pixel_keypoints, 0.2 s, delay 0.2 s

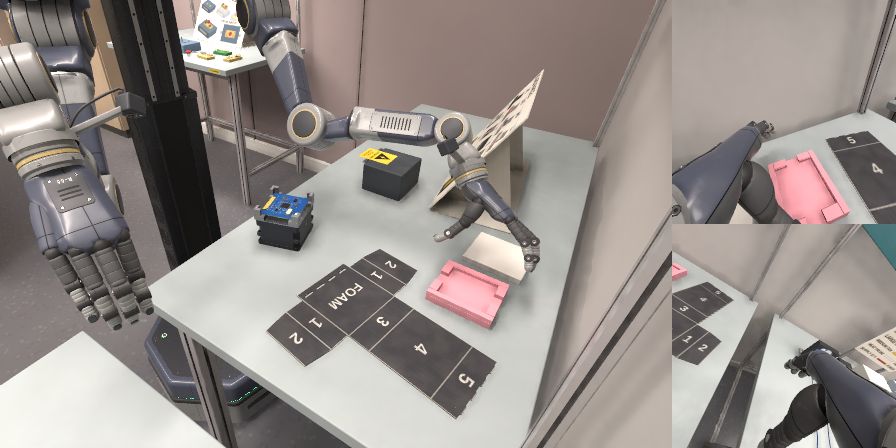R -255 66 467, -3 81 59, 67 45 -59, 96, tips 15 -12 123, 21 106 124, 4 106 125, -13 107 122, -28 104 102. L 257 59 699, -25 96 13, -82 -28 50, 96, tips 15 33 109, 21 -127 110, 4 -127 111, -13 -128 107, -29 -121 89. Base. Camera 527, 3 -81 -58

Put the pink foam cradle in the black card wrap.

R253453500271545500305622500 L653490525604567524666601526t500500500i500500500m500500500r500500500l499498497 B500500500
